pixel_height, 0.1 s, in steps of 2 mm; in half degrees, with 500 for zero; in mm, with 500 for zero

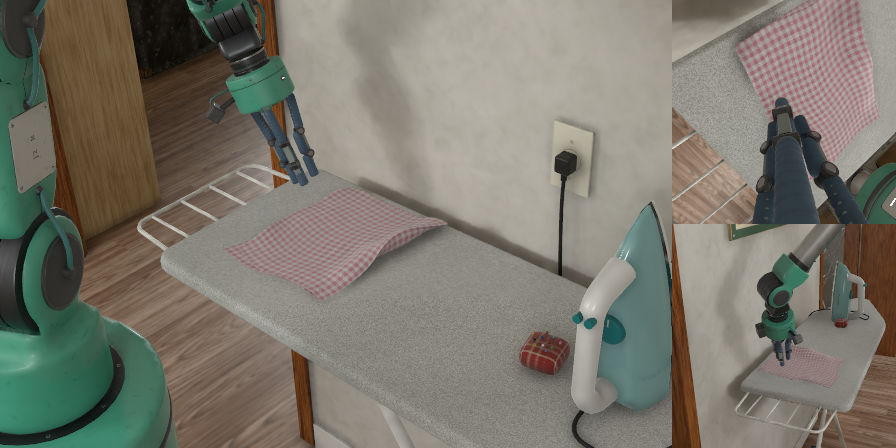R -108 892 1527, 35 91 -21, 79 -41 -46, 23. Camera 1845, -3 55 84, 100 6 0

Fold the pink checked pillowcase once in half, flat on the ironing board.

R288189471508499513492
